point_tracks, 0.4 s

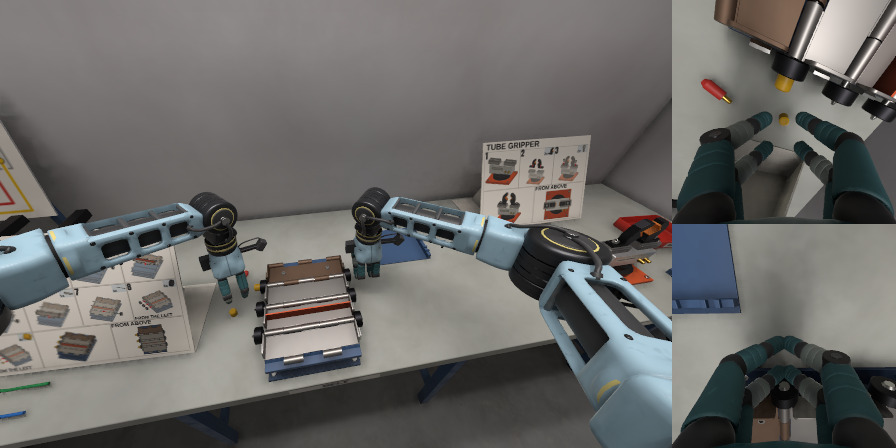R 75 131 655, 0 75 66, 17 65 -74, 0, tips 19 -5 130, 19 6 131, -19 6 130, -19 -5 131. L -246 161 587, -5 82 56, 51 50 -69, 23, tips 19 20 131, 19 -20 131, -19 -20 131, -19 19 131. Base. Camera 590, 0 -75 -66
0: (366.5, 240.0, 0.576)
1: (361.8, 268.2, 0.663)
2: (363.6, 274.1, 0.648)
3: (0.019, -0.005, 0.130)
4: (0.019, 0.006, 0.131)
5: (-0.019, 0.006, 0.130)
6: (-0.019, -0.005, 0.131)
10: (223.3, 251.6, 0.519)
11: (235.7, 295.3, 0.572)
12: (231.8, 283.0, 0.602)
13: (0.019, 0.020, 0.131)
14: (0.019, -0.020, 0.131)
15: (-0.019, -0.020, 0.131)
16: (-0.019, 0.019, 0.131)
base: (0.000, 0.000, 0.000)

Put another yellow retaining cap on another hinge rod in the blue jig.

3: (0.019, 0.002, 0.127)
4: (0.019, -0.006, 0.125)
5: (-0.019, -0.006, 0.124)
6: (-0.019, 0.007, 0.125)
10: (221.1, 263.7, 0.537)
11: (230.1, 309.9, 0.574)
12: (215.9, 303.9, 0.585)
